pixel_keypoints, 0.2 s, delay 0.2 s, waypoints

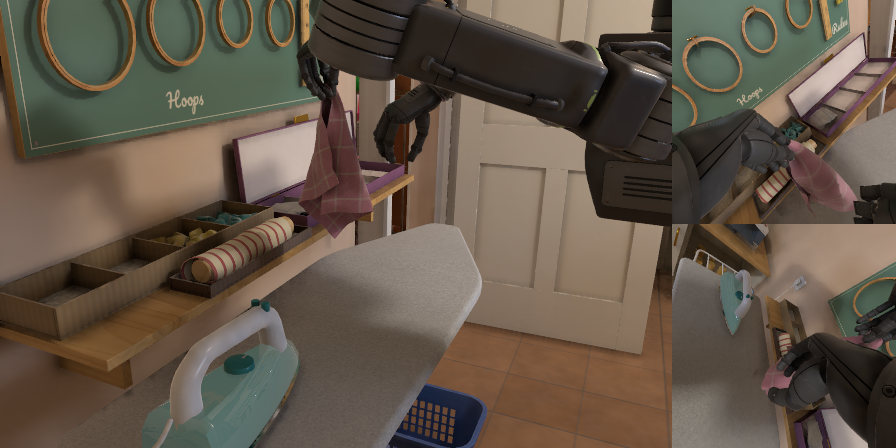R 109 -114 970, -10 89 45, -93 8 -35, 23, tips 12 22 104, 18 58 105, 3 58 105, -11 58 102, -23 60 92. L -8 -220 955, 13 85 51, 73 27 -63, 0, tips 14 -40 105, 19 -46 107, 3 -35 103, -11 -38 103, -23 -40 92. Base. Camera 1366, 0 -95 -30

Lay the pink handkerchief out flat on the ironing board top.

R561294438558396461533400458t500500500i500500500m500501500r500500500l500500500 L484188500499300500490298500t501477489i497519492m501501499r500499500l500500500
